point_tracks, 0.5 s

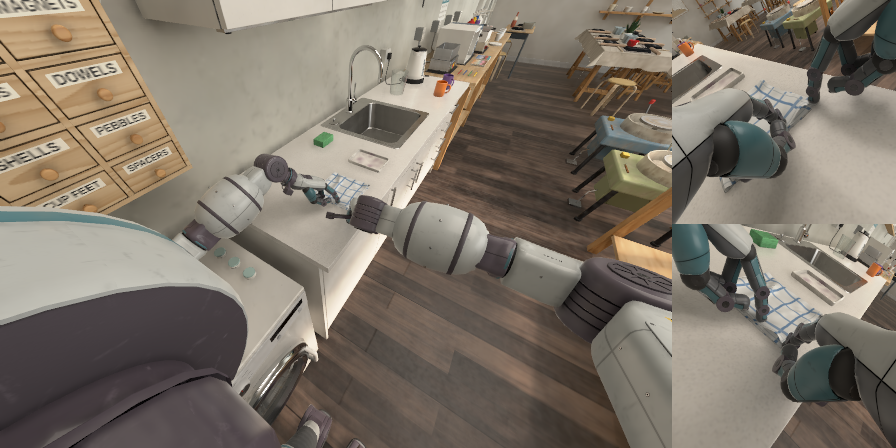R 64 7 820, -9 57 81, 19 -79 58, 0, tips 45 96 117, 40 136 150, 8 50 80. L -68 -66 879, 13 69 71, -82 48 -32, 0, tips 44 -96 117, 40 -136 150, 7 -50 80. Head 33 49. Camera 1534, 0 -66 -75
0: (358.2, 203.8, 0.722)
1: (352.0, 227.1, 0.814)
2: (352.8, 222.7, 0.825)
3: (0.045, 0.096, 0.117)
4: (0.040, 0.136, 0.150)
5: (0.008, 0.050, 0.080)
10: (311.6, 180.9, 0.793)
11: (315.6, 207.3, 0.876)
12: (319.9, 204.9, 0.882)
13: (0.044, -0.096, 0.117)
14: (0.040, -0.136, 0.150)
15: (0.007, -0.050, 0.080)
head: (0.576, 0.849)

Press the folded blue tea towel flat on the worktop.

0: (356.0, 203.4, 0.725)
1: (350.1, 226.7, 0.817)
2: (350.9, 222.3, 0.829)
4: (0.040, 0.137, 0.149)
5: (0.008, 0.049, 0.080)
10: (311.7, 181.0, 0.794)
11: (315.7, 207.3, 0.876)
12: (320.0, 205.0, 0.882)
13: (0.045, -0.096, 0.117)
14: (0.040, -0.137, 0.150)
15: (0.007, -0.049, 0.080)
